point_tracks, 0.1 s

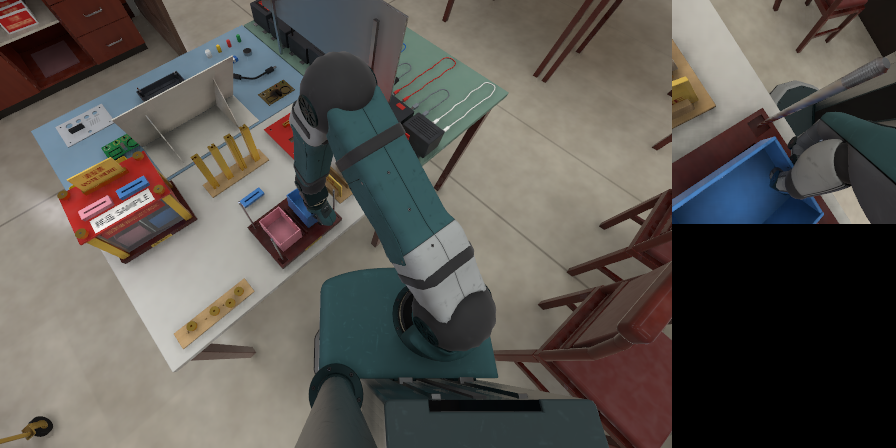R -67 -24 937, -45 11 89, 70 66 27, 0, tips 18 49 120, 20 40 67, 5 38 63. Base. Head 0 66. Camera 1717, 0 -41 -91
0: (330.2, 210.1, 0.831)
1: (311.9, 213.6, 0.935)
2: (316.4, 217.8, 0.940)
3: (0.018, 0.049, 0.120)
4: (0.020, 0.040, 0.067)
5: (0.005, 0.038, 0.063)
base: (0.000, 0.000, 0.000)
head: (-0.001, 1.151)

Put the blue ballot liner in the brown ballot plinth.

0: (330.4, 212.0, 0.844)
1: (311.4, 215.1, 0.946)
2: (315.9, 219.1, 0.952)
3: (0.017, 0.064, 0.114)
4: (0.020, 0.037, 0.067)
5: (0.005, 0.037, 0.062)
